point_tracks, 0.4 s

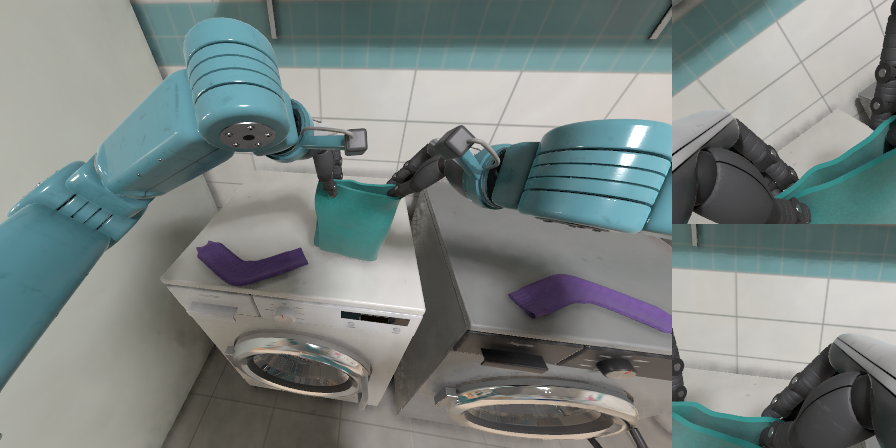R 97 -62 367, -56 31 77, 33 -77 55, 0, tips 13 36 126, 21 50 126, 4 50 127. L -4 -68 382, 21 60 78, -15 80 -58, 3, tips 15 -34 126, 22 -51 126, 3 -52 126. Base. Head 9 40. Camera 429, 0 -76 -65
0: (469.5, 142.7, 0.275)
1: (393.4, 189.6, 0.361)
2: (395.6, 181.3, 0.372)
3: (0.013, 0.036, 0.126)
4: (0.021, 0.050, 0.126)
5: (0.004, 0.050, 0.127)
10: (312.6, 114.9, 0.289)
11: (331.4, 188.0, 0.375)
12: (333.5, 178.6, 0.388)
13: (0.015, -0.034, 0.126)
14: (0.022, -0.051, 0.126)
15: (0.003, -0.052, 0.126)
base: (0.000, 0.000, 0.000)
head: (0.149, 0.701)

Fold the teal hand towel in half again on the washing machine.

0: (466.0, 167.7, 0.276)
1: (391.4, 207.2, 0.365)
2: (393.7, 198.2, 0.375)
3: (0.016, 0.054, 0.120)
4: (0.021, 0.040, 0.122)
5: (0.004, 0.043, 0.123)
10: (310.1, 138.4, 0.290)
11: (329.8, 204.1, 0.379)
12: (331.7, 195.3, 0.390)
13: (0.017, -0.058, 0.117)
14: (0.020, -0.039, 0.120)
15: (0.004, -0.044, 0.122)
head: (0.148, 0.701)
